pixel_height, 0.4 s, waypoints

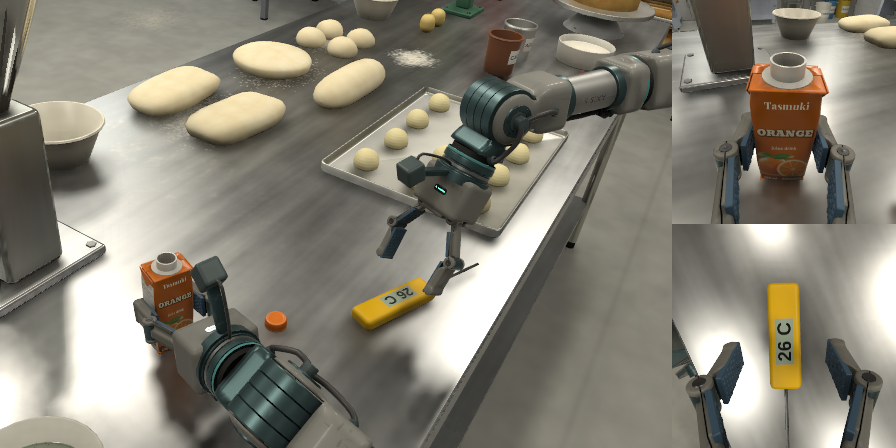R 146 499 641, -35 90 -28, -62 0 79, 74. L -132 503 547, -60 21 77, 79 0 61, 46. Camera 558, 6 57 82, 99 -11 0

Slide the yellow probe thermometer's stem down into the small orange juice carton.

R398295019501500500493 L168303055500500500492
